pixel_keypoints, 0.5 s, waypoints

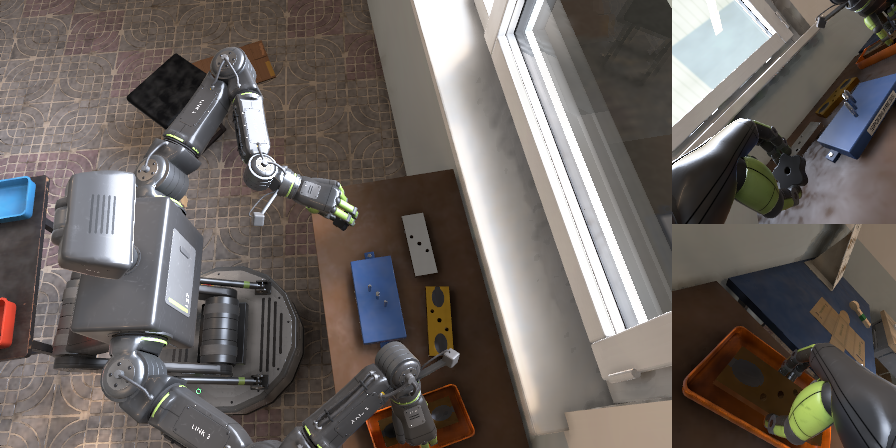R 172 414 1030, 6 38 92, 33 87 -38, 48, tips 15 15 124, 24 78 125, 6 78 126, -10 42 56, -22 42 51. L 15 -14 1163, 54 40 74, -78 -8 61, 36, tips 16 -21 124, 24 -74 125, 6 -69 125, -10 -43 56, -22 -42 51. Base. Camera 1158, -7 -39 -92

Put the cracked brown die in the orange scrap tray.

R585793514575774509585812515t503536489i499481496m499480493r500500500l501499501 L476457500498488496512490504t501478494i497515496m501507498r500500500l500500500
